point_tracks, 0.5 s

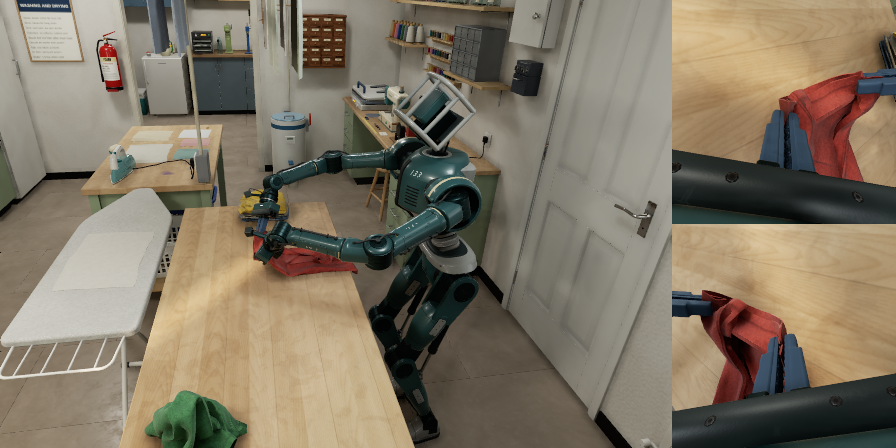R -283 40 1697, -20 94 -26, -69 5 72, 4. L -257 109 1565, -44 38 81, 42 -71 56, 3. Base. Camera 1790, 2 -89 -46
0: (266.3, 203.5, 1.728)
1: (260.3, 233.7, 1.689)
2: (256.5, 233.9, 1.706)
10: (271.1, 242.8, 1.467)
11: (261.4, 252.5, 1.571)
12: (257.9, 257.6, 1.558)
base: (0.000, 0.000, 0.000)

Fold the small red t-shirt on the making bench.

0: (274.7, 196.8, 1.737)
1: (270.1, 225.6, 1.687)
2: (265.7, 225.9, 1.697)
10: (281.7, 238.1, 1.455)
11: (272.3, 244.8, 1.564)
12: (267.9, 248.2, 1.554)
